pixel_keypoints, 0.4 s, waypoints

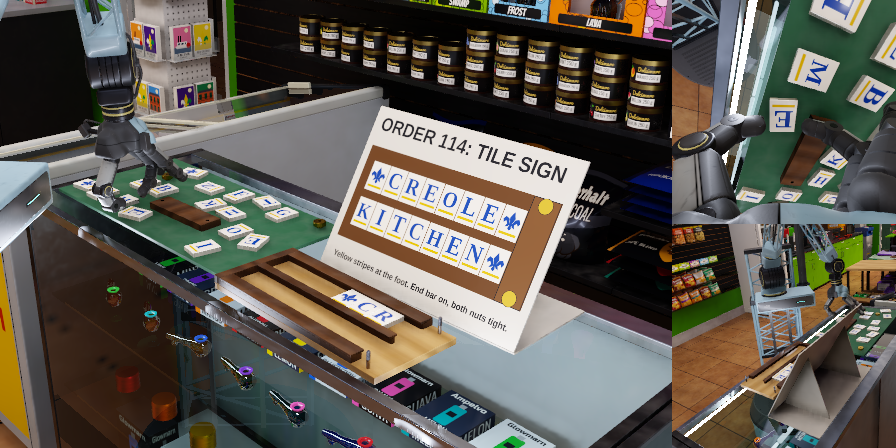R -404 -46 1745, 4 89 45, 49 -41 77, 44, tips 0 -35 158, 30 125 157, 0 32 160, -30 123 159. Camera 678, 1 -92 -39

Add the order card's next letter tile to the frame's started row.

R290396506288489506307472503t500500500i500500500m500500500r500503497
